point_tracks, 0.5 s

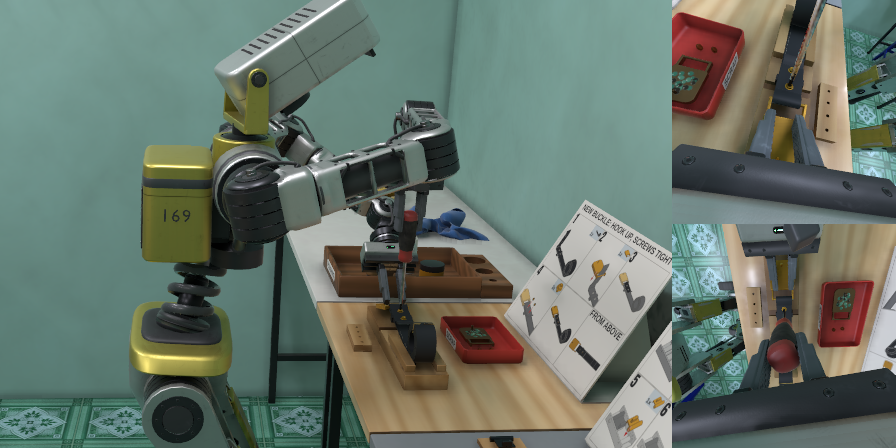R 139 1 1905, -7 96 28, 94 -3 35, 30. L 118 149 2006, 8 82 -57, -98 -3 -18, 22. Base. Camera 1528, 6 -96 -26
0: (413.1, 162.7, 1.872)
1: (395.4, 224.0, 1.896)
2: (419.1, 223.2, 1.914)
10: (386.7, 247.2, 2.074)
11: (383.2, 296.5, 2.002)
12: (403.3, 296.8, 2.010)
base: (0.000, 0.000, 0.000)

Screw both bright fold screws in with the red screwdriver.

0: (427.5, 176.2, 1.779)
1: (428.5, 239.6, 1.819)
2: (443.9, 231.7, 1.838)
10: (417.6, 229.9, 1.999)
11: (407.7, 275.3, 1.914)
12: (428.8, 288.7, 1.956)
